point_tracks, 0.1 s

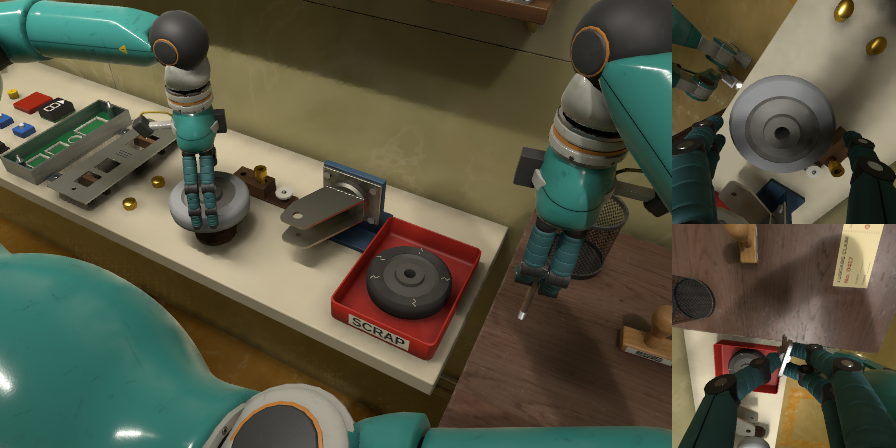R 199 44 534, -1 72 70, -32 66 -68, 2, tips 0 -11 145, 12 12 146, -12 4 145. L -197 -57 830, -1 73 68, -10 -68 73, 126, tips 0 76 145, 12 -74 147, -12 -74 147. Base. Camera 624, 1 -73 -69
0: (573.8, 172.8, 0.451)
1: (536.0, 259.5, 0.542)
2: (534.4, 275.5, 0.527)
3: (0.000, -0.011, 0.145)
4: (0.012, 0.012, 0.146)
5: (-0.012, 0.004, 0.145)
10: (194.0, 119.3, 0.748)
11: (210.3, 158.3, 0.883)
12: (203.5, 218.2, 0.777)
13: (0.000, 0.076, 0.145)
14: (0.012, -0.074, 0.147)
15: (-0.012, -0.074, 0.147)
base: (0.000, 0.000, 0.000)

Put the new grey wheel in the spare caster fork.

0: (573.9, 172.6, 0.451)
1: (536.0, 260.2, 0.541)
2: (534.6, 274.5, 0.527)
3: (0.000, 0.003, 0.138)
4: (0.012, 0.000, 0.141)
5: (-0.012, -0.006, 0.141)
10: (195.2, 126.7, 0.757)
11: (211.2, 165.2, 0.890)
12: (204.8, 223.1, 0.787)
13: (0.000, 0.067, 0.145)
14: (0.012, -0.066, 0.147)
15: (-0.012, -0.066, 0.147)
